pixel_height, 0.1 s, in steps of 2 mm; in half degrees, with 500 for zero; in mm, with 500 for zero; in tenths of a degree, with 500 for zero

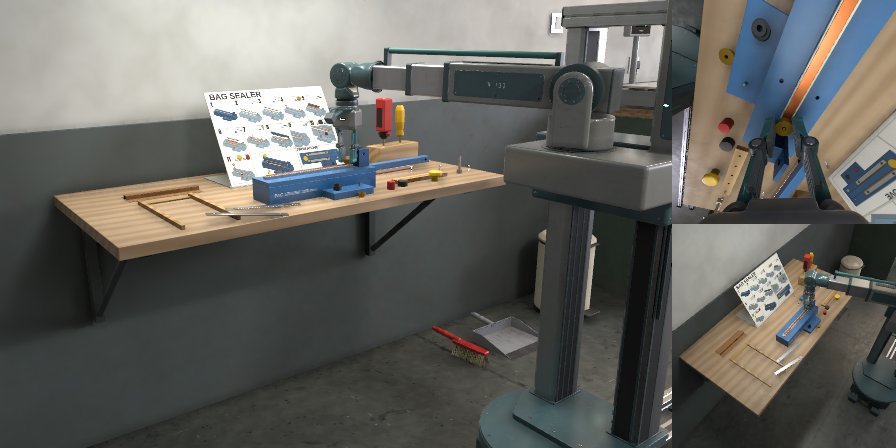R 29 317 1812, 0 100 0, -89 0 47, 22. Base. Camera 1227, 0 27 96, 100 1 0

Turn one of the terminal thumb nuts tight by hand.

R347156455500565501488 B500500500
